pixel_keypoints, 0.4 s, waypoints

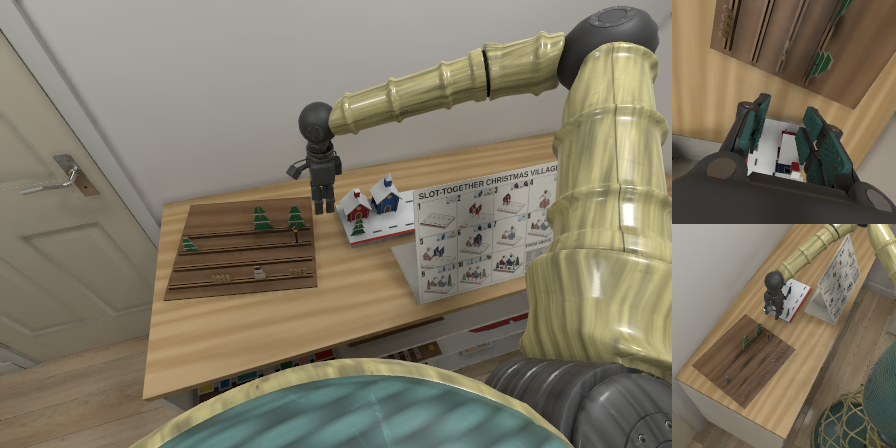R -36 -63 843, 0 66 75, -20 -73 65, 45. Base. Head -24 49. Camera 741, 0 -66 -75

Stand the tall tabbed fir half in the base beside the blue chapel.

R419401494427467495428443495 B500500500
